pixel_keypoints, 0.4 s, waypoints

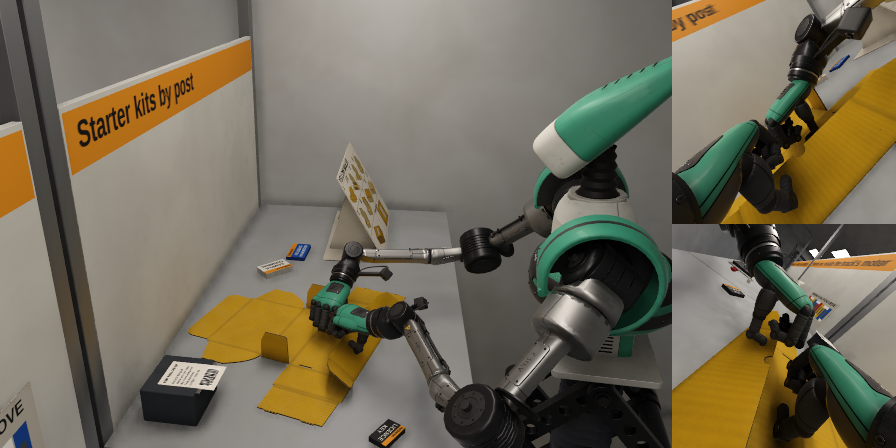R -14 272 1431, -16 99 3, -35 -2 -94, 7, tips 10 17 107, 20 35 72, 6 44 74, -10 40 66, -21 39 60. L 13 263 1385, -35 72 61, 68 64 -36, 3, tips 14 -21 105, 20 -35 72, 6 -43 74, -10 -40 66, -21 -39 60. Base. Camera 809, 0 -92 -38

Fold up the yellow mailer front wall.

R500604506495676506490679501t506499500i500500500m500500500r500500500l500499500 L524618494510673496502658499t502504503i500500501m500500500r500500500l500500500 B500500499
